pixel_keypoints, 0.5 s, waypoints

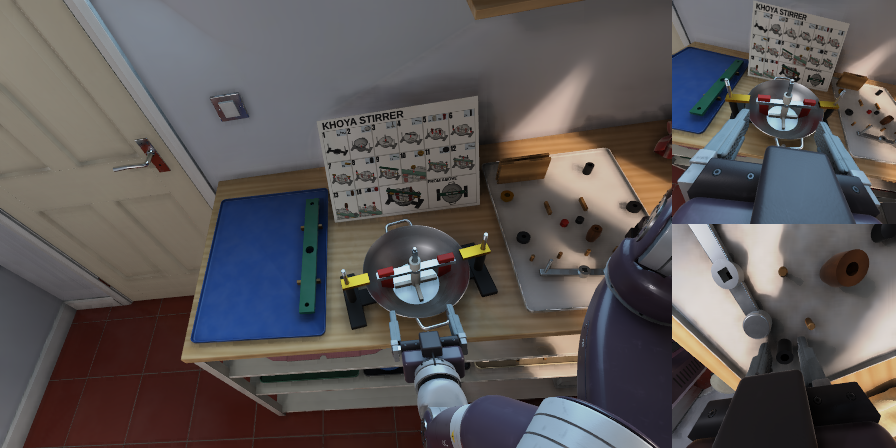R 699 92 919, 17 57 80, 33 -80 50, 38. L 160 173 726, 2 -51 86, 98 -14 -11, 94. Base. Camera 937, -18 -57 -80

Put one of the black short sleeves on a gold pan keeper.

R819515500794562511793552490 L597717500 B500500500
